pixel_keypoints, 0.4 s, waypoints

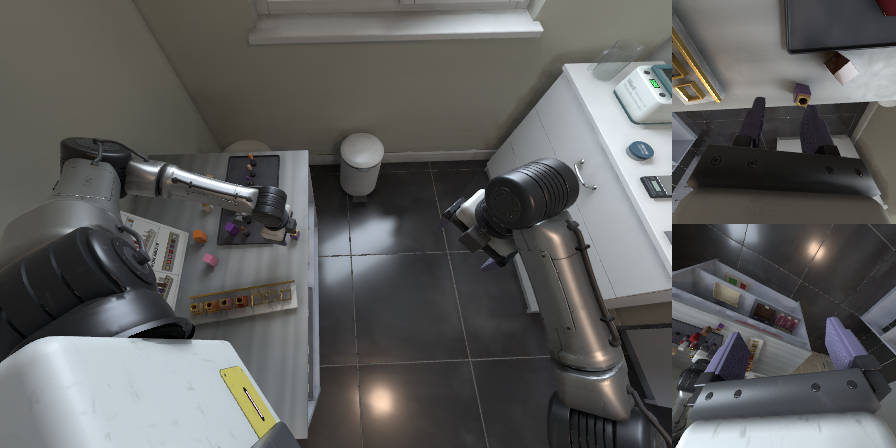R 241 31 504, 0 40 92, 65 70 -30, 94. L -156 28 806, 0 40 92, 21 -90 39, 44. Base. Camera 857, 0 -40 -92

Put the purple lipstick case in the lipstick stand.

R667481500 L450482577459494566453521569 B500500500
